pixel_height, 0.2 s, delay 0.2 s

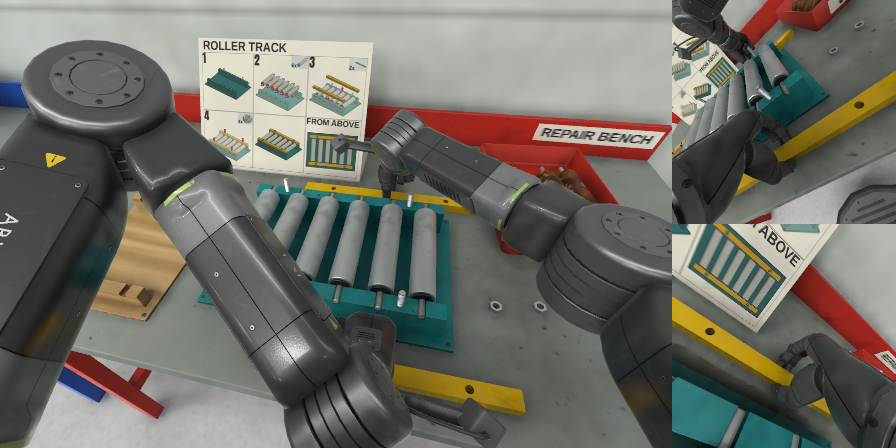R 101 452 542, 0 100 0, 22 0 97, 20, tips 16 28 124, 24 63 126, 7 63 125, -10 42 56, -22 42 51. L 37 451 165, 0 100 1, -21 1 -98, 20, tips 15 -29 124, 25 -64 125, 7 -64 125, -10 -41 57, -22 -41 51. Base. Camera 461, -2 71 71, 100 3 0

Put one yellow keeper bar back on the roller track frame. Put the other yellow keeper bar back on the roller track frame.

R388182041500500500485t503530489i498484494m499485493r499501499l500501499 L374361032500500500485t503470488i497516494m499514493r500500500l500499499 B500500500
